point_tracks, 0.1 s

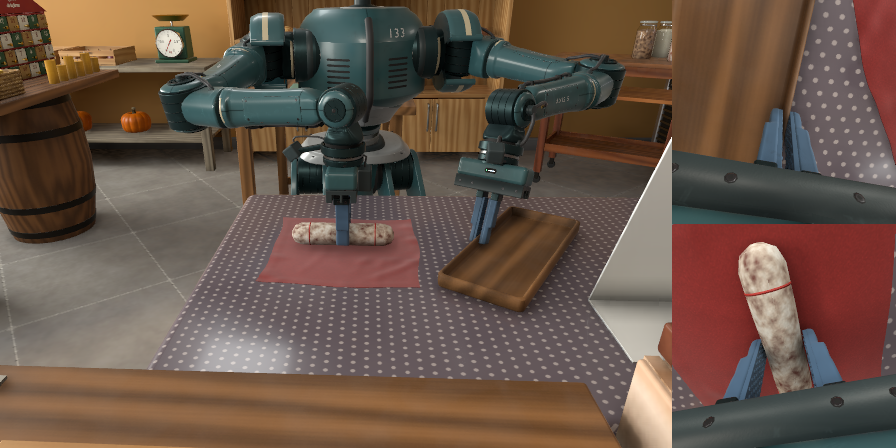R 13 13 845, 1 91 41, 8 -41 91, 39. L 238 19 834, -19 97 14, -81 -23 54, 5. Base. Camera 386, -1 -91 -41
0: (342.3, 161.5, 0.796)
1: (341.7, 238.3, 0.818)
2: (344.0, 223.3, 0.872)
10: (496.2, 162.6, 0.818)
11: (471.9, 232.6, 0.841)
12: (486.7, 236.4, 0.828)
base: (0.000, 0.000, 0.000)

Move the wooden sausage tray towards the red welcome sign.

0: (342.1, 162.2, 0.796)
1: (341.3, 241.2, 0.811)
2: (344.2, 221.8, 0.880)
10: (496.2, 163.2, 0.818)
11: (464.7, 231.3, 0.849)
12: (494.1, 238.9, 0.821)
